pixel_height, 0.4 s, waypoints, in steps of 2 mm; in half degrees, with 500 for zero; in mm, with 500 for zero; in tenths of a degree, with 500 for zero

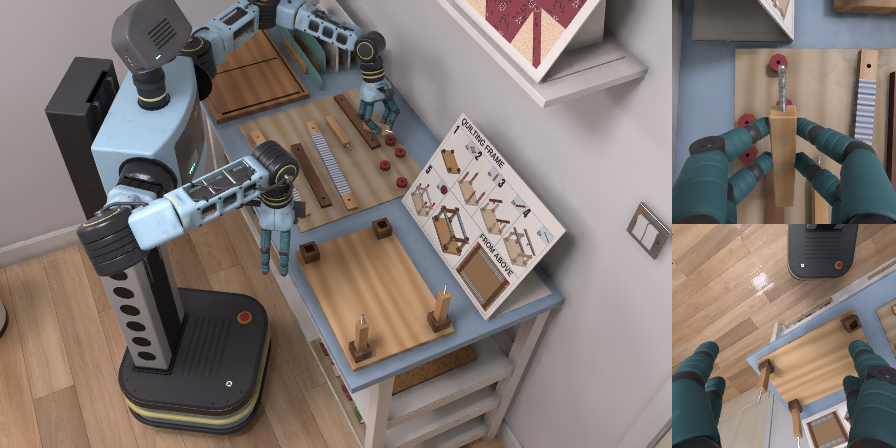R -96 1121 898, 0 100 0, 11 0 99, 112, tips 19 -66 131, 19 66 131, -19 66 131, -19 -66 131. L 139 1311 1460, 16 93 -34, -90 0 -43, 15, tips 19 15 130, 19 -16 131, -19 -15 131, -19 16 130. Base. Camera 2259, 1 76 65, 100 -1 0

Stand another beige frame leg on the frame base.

R279242569 L385159487448501476486t500470481i500544466m500544466r500457468 B500500500
